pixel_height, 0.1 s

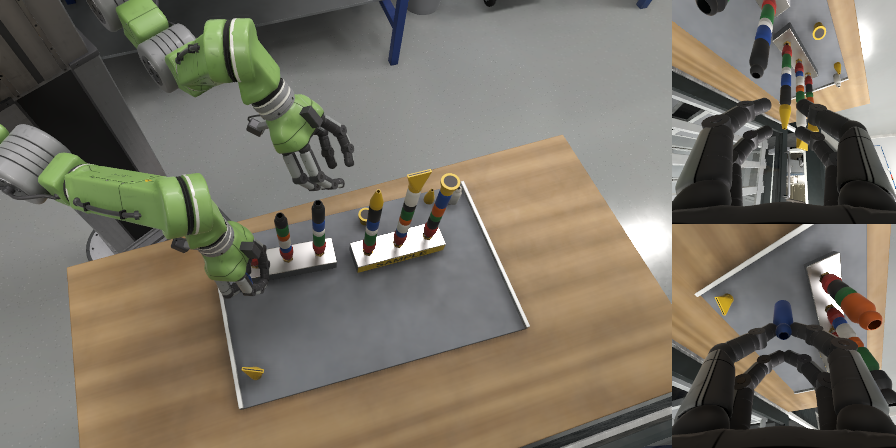R -136 807 297, 24 97 -4, 16 1 99, 11, tips 18 -14 146, 18 13 146, -18 5 146, -18 -5 146. L 4 679 437, 54 81 -22, 36 2 93, 28, tips 19 21 147, 18 -22 147, -18 -21 147, -18 22 147. Base. Camera 992, 1 89 45, 100 -1 0

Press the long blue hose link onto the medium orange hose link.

R249253226500498501489t500513495i500481492m500482491r500519491 L360160304501502501499t500500500i500500500m500500500r500500500 B500500500
